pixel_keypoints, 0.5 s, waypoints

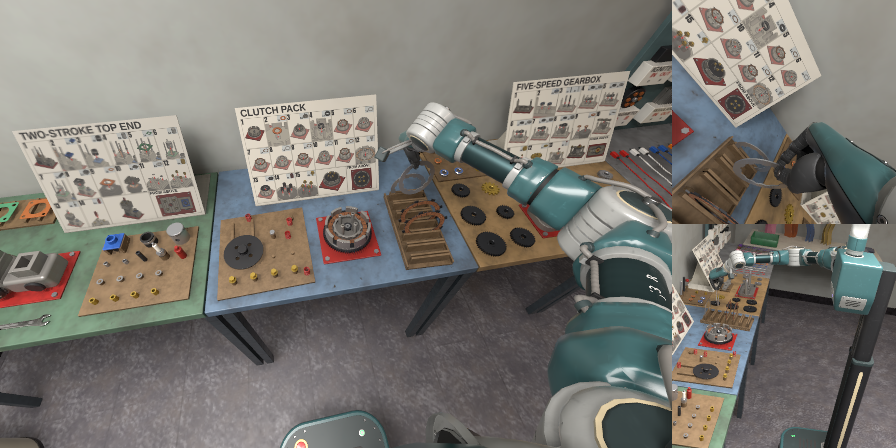R 211 -163 769, 35 49 80, -25 -77 58, 0, tips 15 41 124, 17 53 126, 7 44 65, -10 41 58, -21 40 52. Base. Head -11 53. Camera 1524, 0 -60 -80

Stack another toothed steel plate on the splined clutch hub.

R544390463568421467562416468t501510497i502490496m500501498r500501498l500501499 B500500500
